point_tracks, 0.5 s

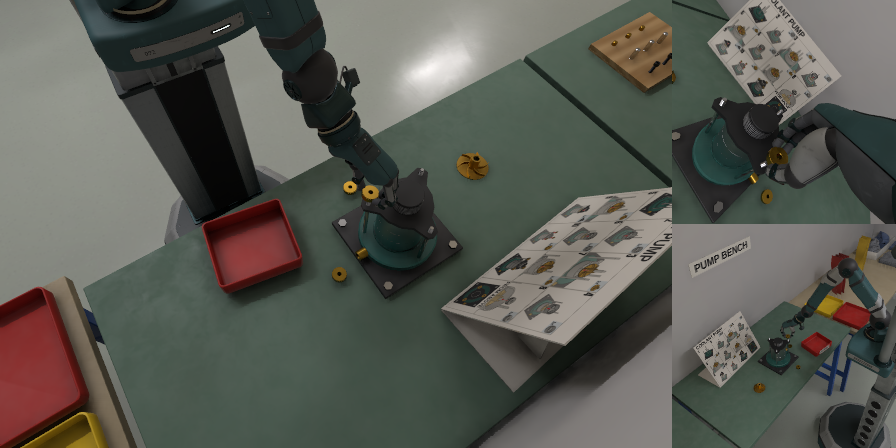R 61 -56 748, 0 45 89, 77 57 -28, 23, tips 15 27 124, 25 63 126, 7 65 126. Base. Camera 837, 0 -45 -89
0: (376.5, 148.7, 0.641)
1: (360.5, 184.0, 0.754)
2: (380.1, 197.4, 0.742)
3: (0.015, 0.027, 0.124)
4: (0.025, 0.063, 0.126)
5: (0.007, 0.065, 0.126)
base: (0.000, 0.000, 0.000)

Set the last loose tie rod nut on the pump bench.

0: (377.1, 145.2, 0.634)
1: (364.3, 183.7, 0.745)
2: (377.1, 192.4, 0.737)
3: (0.015, 0.042, 0.120)
4: (0.023, 0.056, 0.123)
5: (0.006, 0.058, 0.123)
